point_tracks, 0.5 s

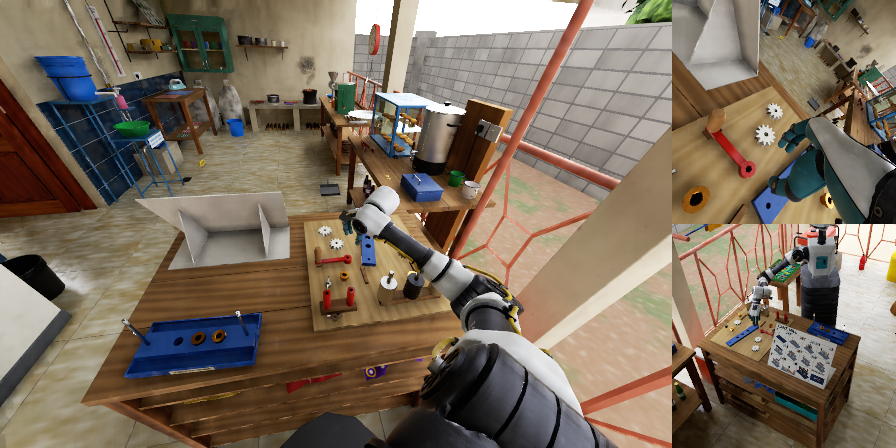R 59 43 778, -2 79 62, -44 -56 70, 44, tips 14 17 124, 24 76 125, 6 77 126, -10 40 66, -21 39 59. Base. Head -40 36. Camera 1432, 3 -79 -62
0: (354.4, 206.7, 0.704)
1: (356.6, 241.1, 0.756)
2: (347.6, 230.0, 0.801)
3: (0.014, 0.017, 0.124)
4: (0.024, 0.076, 0.125)
5: (0.006, 0.077, 0.126)
6: (-0.010, 0.040, 0.066)
7: (-0.021, 0.039, 0.059)
base: (0.000, 0.000, 0.000)
head: (-0.700, 0.620)

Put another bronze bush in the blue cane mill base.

0: (369.7, 205.0, 0.744)
1: (370.8, 237.8, 0.796)
2: (361.4, 227.3, 0.841)
6: (-0.010, 0.041, 0.066)
7: (-0.021, 0.040, 0.059)
